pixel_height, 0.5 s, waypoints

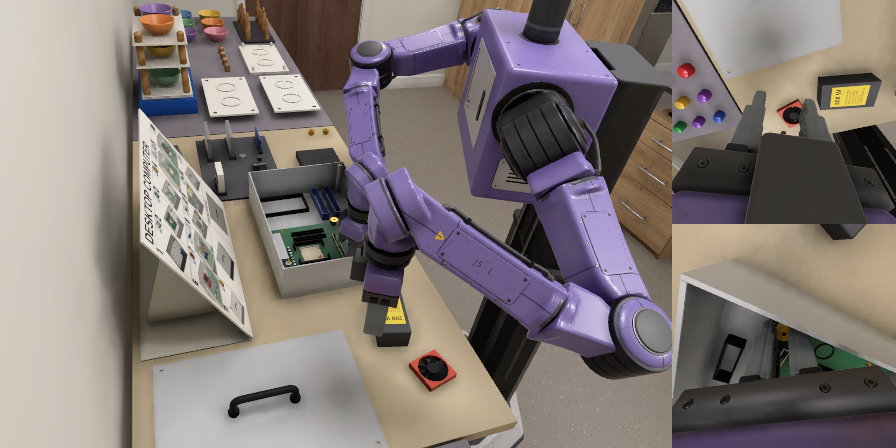R 102 708 766, 0 100 0, -57 0 -82, 16. L 106 570 499, 0 100 0, 18 0 98, 40. Base. Camera 740, 5 62 78, 100 -8 0

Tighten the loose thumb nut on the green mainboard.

R356260033500486500515 L375314170500500500500 B500500500
